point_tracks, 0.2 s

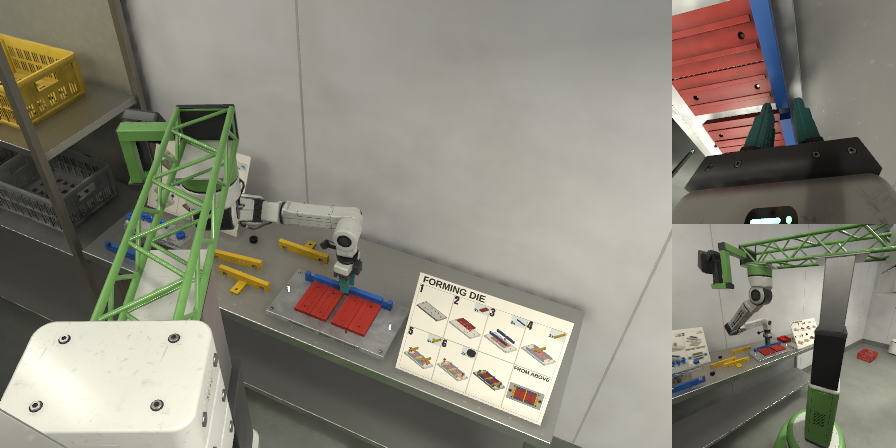R 36 198 1938, 1 76 65, 45 -59 67, 30. Base. Camera 1475, -1 -76 -65
0: (346.1, 257.7, 1.860)
1: (342.7, 289.5, 1.922)
2: (349.5, 279.4, 1.955)
base: (0.000, 0.000, 0.000)

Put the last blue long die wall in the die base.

0: (345.8, 252.0, 1.843)
1: (342.3, 284.3, 1.905)
2: (349.2, 274.2, 1.939)
